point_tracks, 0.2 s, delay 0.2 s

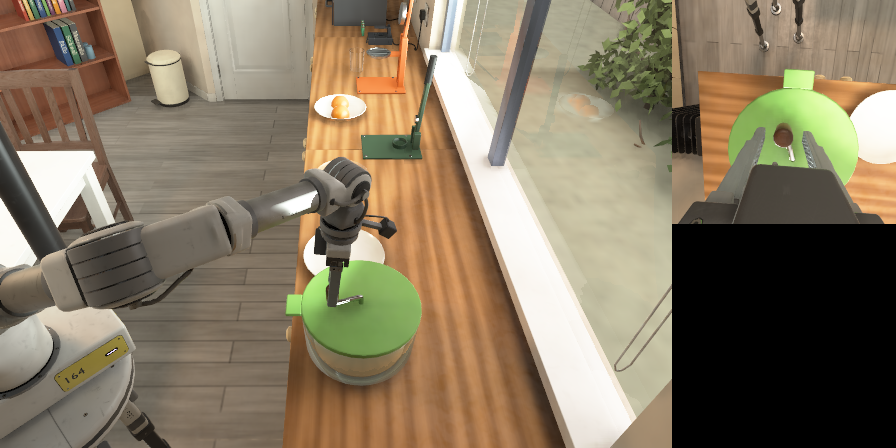R -6 121 881, -9 76 64, 2 -64 77, 48. Camera 1786, 0 -75 -66
0: (337.6, 240.2, 0.805)
1: (331.4, 301.5, 0.855)
2: (332.3, 274.3, 0.908)

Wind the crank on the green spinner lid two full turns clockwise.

0: (336.0, 241.6, 0.805)
1: (331.5, 294.1, 0.872)
2: (331.9, 282.7, 0.894)
